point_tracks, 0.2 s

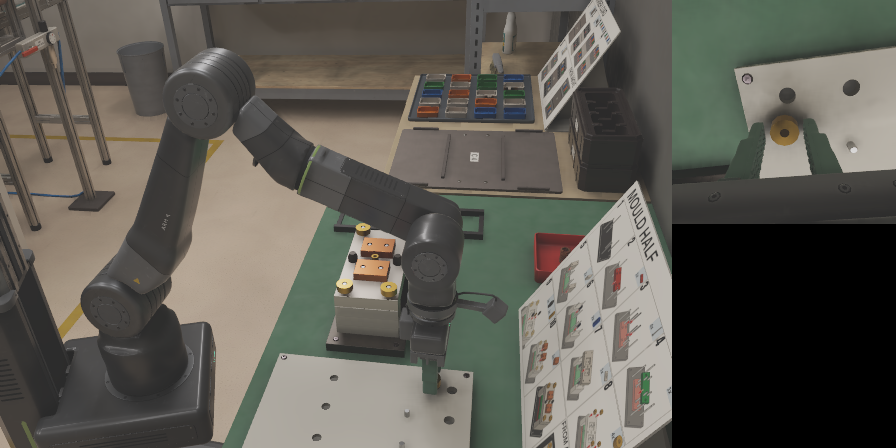R 143 225 990, 7 84 53, -25 53 -81, 35. Camera 742, -7 -85 -53
0: (431.5, 311.9, 0.927)
1: (433.4, 361.1, 1.013)
2: (428.6, 387.6, 0.968)

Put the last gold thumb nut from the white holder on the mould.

0: (431.0, 316.1, 0.930)
1: (433.1, 364.8, 1.016)
2: (428.3, 391.4, 0.971)
